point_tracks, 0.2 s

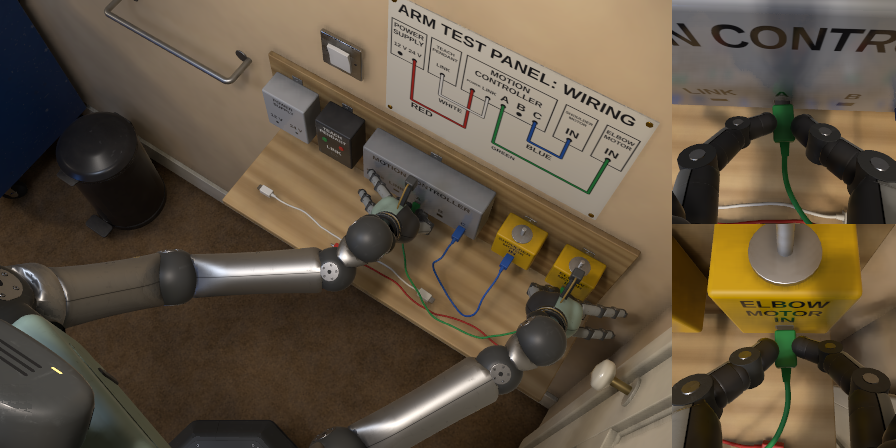R 410 131 1305, 41 -21 89, 85 43 -30, 8, tips 0 -13 143, 23 103 128, 0 13 146, -23 102 129. L 149 -27 1391, 40 -22 89, 81 54 -23, 9, tips 0 14 143, 23 -104 128, 0 -13 145, -23 -103 129. Base. Camera 1395, -5 -42 -91
0: (550.5, 316.0, 1.199)
1: (552.9, 291.1, 1.309)
2: (567.6, 298.2, 1.301)
3: (0.000, -0.013, 0.143)
4: (0.023, 0.103, 0.128)
5: (0.000, 0.013, 0.146)
6: (-0.023, 0.102, 0.129)
10: (391.0, 222.9, 1.284)
11: (417.9, 213.0, 1.388)
12: (405.4, 205.0, 1.394)
13: (0.000, 0.014, 0.143)
14: (0.023, -0.104, 0.128)
15: (0.000, -0.013, 0.145)
16: (-0.023, -0.103, 0.129)
base: (0.000, 0.000, 0.000)

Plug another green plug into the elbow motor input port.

0: (552.4, 312.6, 1.204)
1: (556.8, 289.1, 1.313)
2: (567.2, 294.0, 1.307)
3: (0.000, 0.012, 0.130)
4: (0.023, 0.103, 0.129)
5: (0.000, -0.026, 0.120)
10: (393.6, 219.4, 1.291)
11: (418.5, 208.4, 1.395)
12: (409.9, 203.0, 1.399)
13: (0.000, -0.010, 0.130)
14: (0.023, -0.104, 0.127)
15: (0.000, 0.025, 0.121)
16: (-0.023, -0.102, 0.129)
